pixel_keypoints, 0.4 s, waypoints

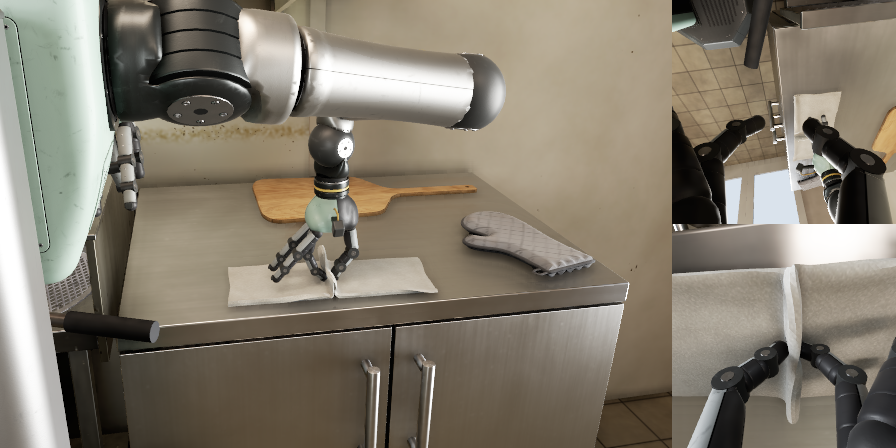R -7 85 1152, 0 93 37, -98 8 -19, 1, tips 0 -4 145, 23 102 130, 0 15 146, -23 102 130. L -281 -65 890, 15 84 51, -6 -51 86, 36, tips 0 28 145, 23 -102 130, 0 -26 147, -23 -103 129. Camera 521, 2 -93 -37

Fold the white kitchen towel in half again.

R485445481491540485482541486t500509496i500490508m500487495r500490508 L268306500302414502293443498t500500500i500499499m500500500r500500500
